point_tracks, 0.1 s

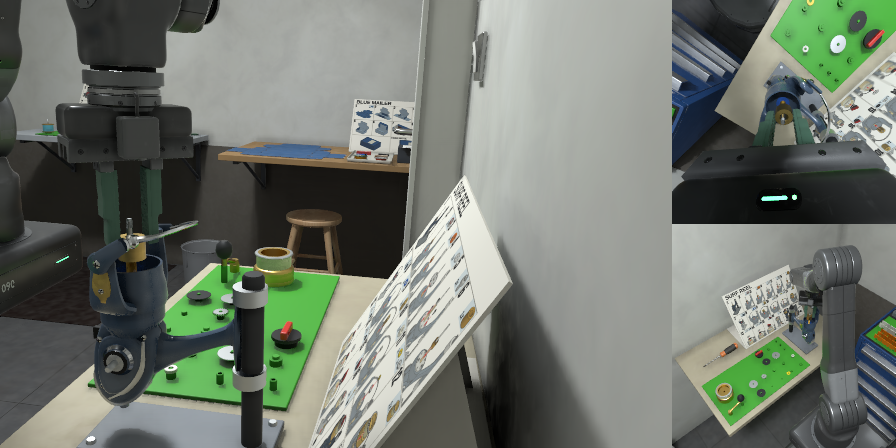R -199 8 548, -4 97 25, 81 -11 57, 25. Base. Camera 373, 5 -97 -25
0: (124.6, 105.4, 0.518)
1: (106.7, 234.1, 0.535)
2: (153.9, 228.5, 0.561)
base: (0.000, 0.000, 0.000)

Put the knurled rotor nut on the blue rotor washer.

0: (123.5, 109.7, 0.519)
1: (108.9, 237.7, 0.537)
2: (149.9, 232.7, 0.560)
